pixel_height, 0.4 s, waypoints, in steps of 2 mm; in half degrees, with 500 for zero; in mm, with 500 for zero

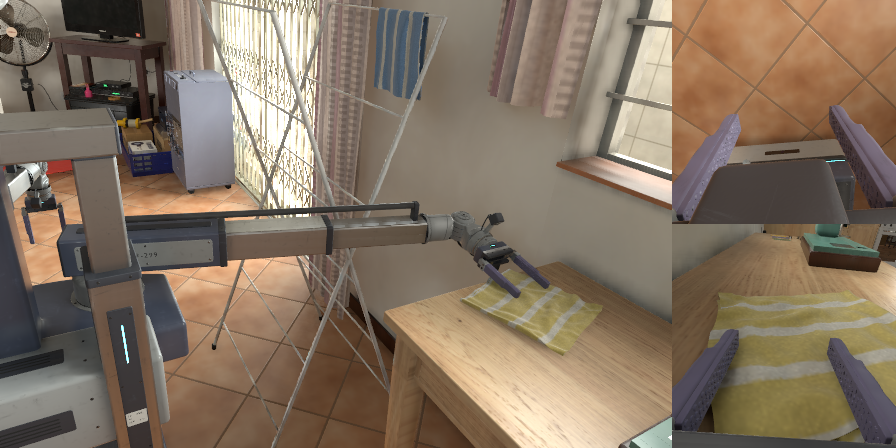R 453 571 916, 47 17 -87, -88 0 -48, 80. L -871 766 1398, 0 100 0, 88 0 47, 80. Camera 1343, 2 43 90, 100 -5 0

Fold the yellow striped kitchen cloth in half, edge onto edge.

R537287385500504500501 L048236288
